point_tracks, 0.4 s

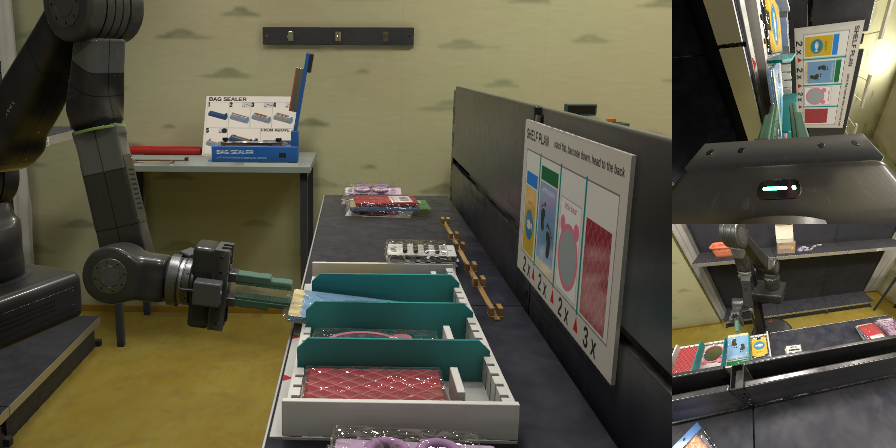R -72 94 990, 99 13 1, 13 -97 -22, 15. Base. Camera 342, 0 -98 -22
0: (192.9, 281.4, 0.989)
1: (280.1, 305.2, 0.994)
2: (283.0, 280.3, 0.986)
base: (0.000, 0.000, 0.000)

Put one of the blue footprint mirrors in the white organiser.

0: (200.5, 281.1, 0.988)
1: (287.8, 304.9, 0.993)
2: (290.7, 279.9, 0.985)
